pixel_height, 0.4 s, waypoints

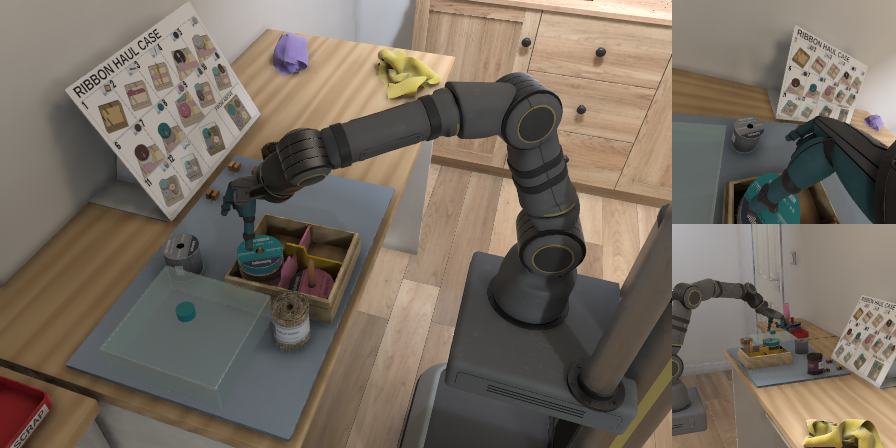R -160 618 669, -28 94 -18, -53 1 85, 59, tips 13 -9 104, 13 87 104, 5 37 62. Base. Camera 749, 0 67 74, 100 0 0

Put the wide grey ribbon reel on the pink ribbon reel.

R186225104494494510500t500500500i500501500m500500499 B500500500
